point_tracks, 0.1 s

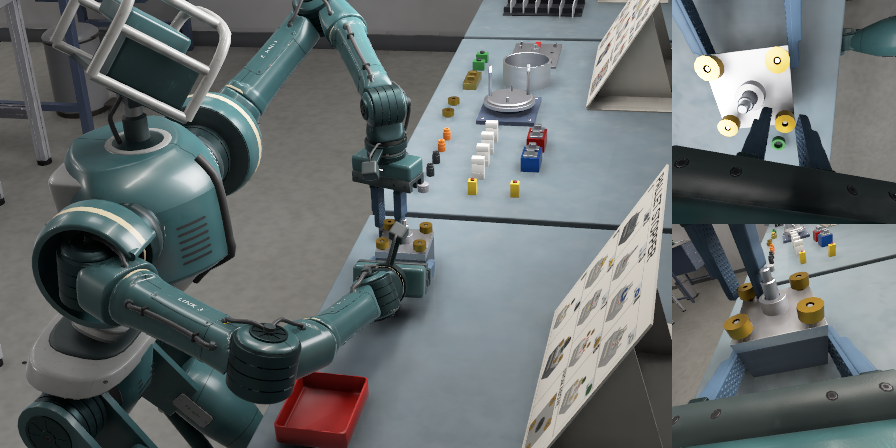R 109 68 1849, 24 -18 95, 97 5 -24, 84. L 91 -4 1886, 7 89 46, -84 -20 51, 28. Base. Camera 943, -7 -89 -46
0: (386.5, 281.0, 1.735)
1: (370.3, 262.3, 1.861)
2: (432.2, 266.0, 1.836)
10: (385.6, 155.3, 1.831)
11: (376.8, 217.5, 1.899)
12: (401.4, 223.2, 1.874)
base: (0.000, 0.000, 0.000)

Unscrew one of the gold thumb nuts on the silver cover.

0: (386.0, 281.4, 1.734)
1: (372.9, 262.6, 1.860)
2: (428.9, 266.0, 1.837)
10: (385.5, 155.7, 1.832)
11: (380.9, 215.7, 1.905)
12: (397.2, 225.9, 1.868)
